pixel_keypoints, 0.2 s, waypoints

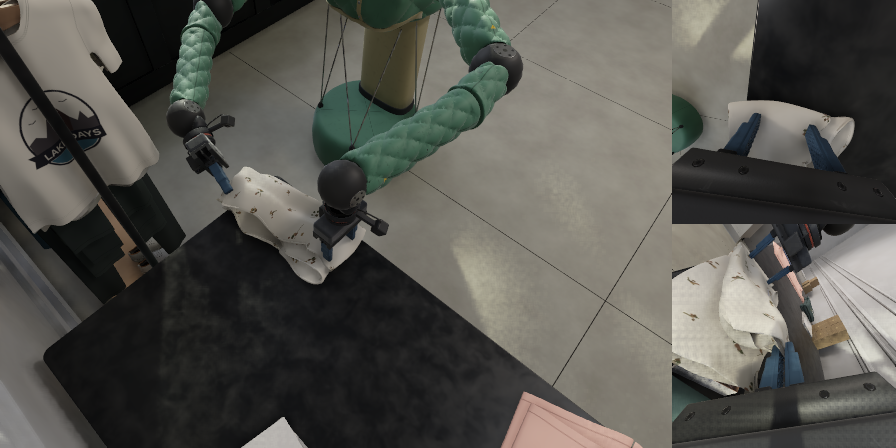R -241 -78 983, 53 81 -25, -11 -23 -97, 5. L 7 44 955, -2 55 84, -67 61 -41, 63. Camera 1680, 2 -55 -84

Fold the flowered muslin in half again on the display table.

R362377485388442481387437488 L504483503490547504514514501
